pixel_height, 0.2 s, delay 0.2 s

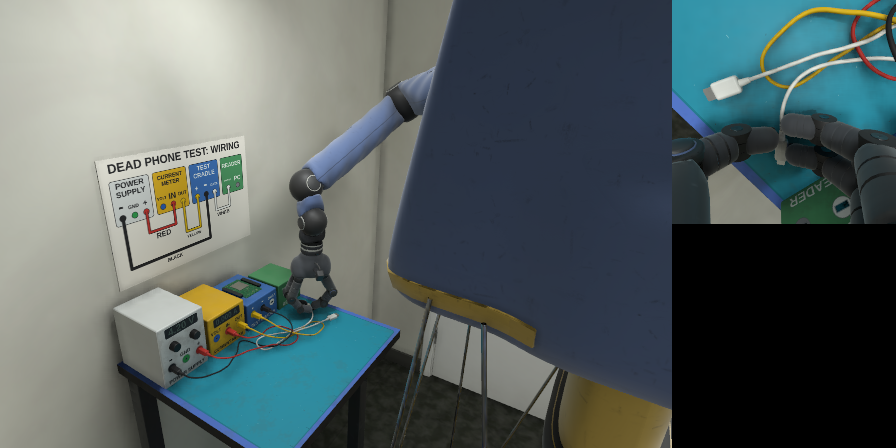R -67 642 1014, -4 100 -1, -95 -4 -29, 3, tips 0 -16 159, 15 6 160, -15 12 160. Camera 660, 0 35 94, 100 -1 0

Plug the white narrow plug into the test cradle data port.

R309310009498500507497t500502499i500499499m500498499
